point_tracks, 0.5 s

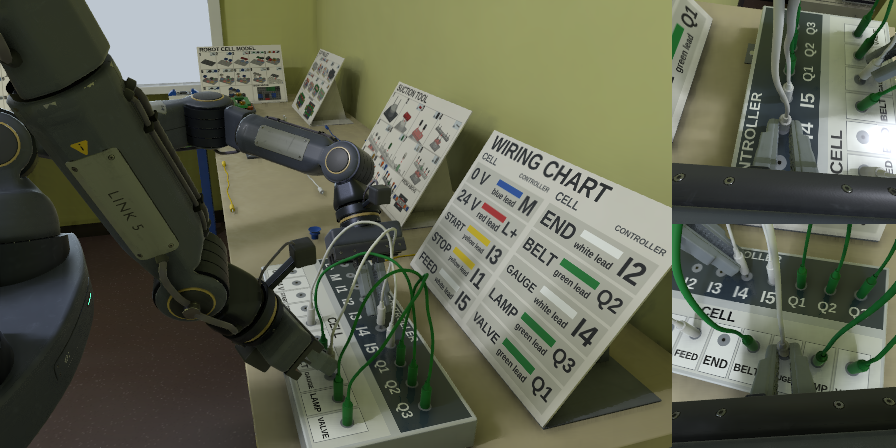R -16 170 610, 55 55 63, 53 36 -77, 11. L 62 121 716, 19 95 -24, -96 12 -27, 11. Base. Camera 1267, 0 -91 -42
0: (260.3, 318.6, 0.534)
1: (316.1, 352.2, 0.621)
2: (328.7, 366.2, 0.598)
10: (360.5, 227.4, 0.746)
11: (367.4, 307.1, 0.712)
12: (386.8, 303.6, 0.720)
base: (0.000, 0.000, 0.000)

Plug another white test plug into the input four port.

0: (261.0, 322.3, 0.536)
1: (318.2, 357.9, 0.620)
2: (326.4, 367.1, 0.604)
10: (361.1, 230.4, 0.748)
11: (371.3, 309.4, 0.716)
12: (384.0, 307.1, 0.721)
